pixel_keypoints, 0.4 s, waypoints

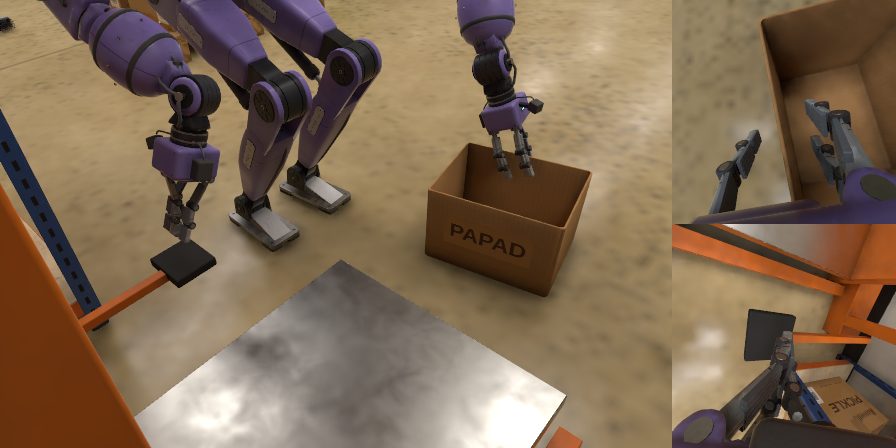R -298 7 960, -23 91 34, -65 11 -75, 0. L 454 -148 1253, 41 84 37, -55 55 -63, 70. Camera 873, -7 -78 -62

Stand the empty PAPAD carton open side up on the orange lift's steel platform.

R349413500 L674356508682435508692409507
